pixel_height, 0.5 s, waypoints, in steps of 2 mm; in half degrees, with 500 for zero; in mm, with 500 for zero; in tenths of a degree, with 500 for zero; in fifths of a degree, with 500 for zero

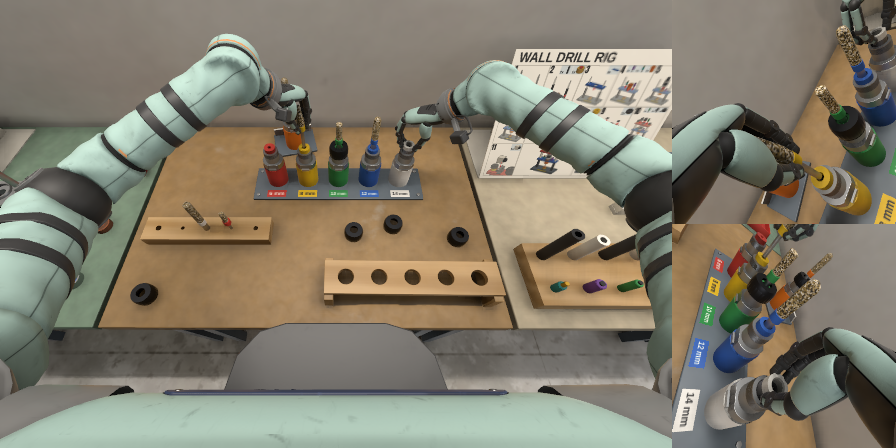R 169 457 465, -2 100 1, -82 -2 58, 17, tips 13 23 104, 20 52 105, 5 54 105. L -76 406 467, 9 100 1, -50 5 -87, 9, tips 13 -28 104, 20 -50 106, 5 -50 105. Base. Head 0 56. Camera 1396, 0 87 49, 100 0 0

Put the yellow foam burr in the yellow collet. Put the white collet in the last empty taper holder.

R407146465501500500485t502516495i499493498m500491497 L300129490500500500491t503483494i498511496m500506497 B500500500
